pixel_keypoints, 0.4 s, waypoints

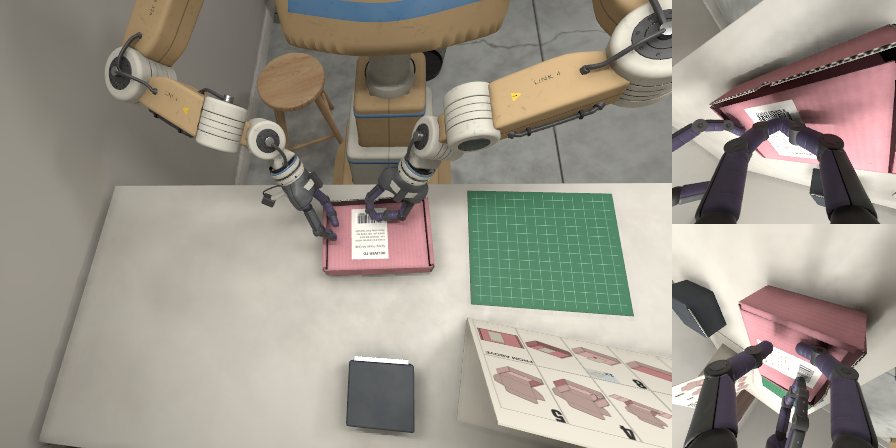R -7 9 733, 51 67 53, 9 -66 75, 26, tips 0 -21 146, 0 21 147. L 90 -17 738, -31 50 81, 89 45 6, 0, tips 0 1 144, 0 -8 147. Base. Camera 1573, -15 -34 -93

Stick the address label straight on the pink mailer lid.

R465443504495519498498491510t500501500i500511503 L567427511545481510537475510t500474482i500544466 B500500500
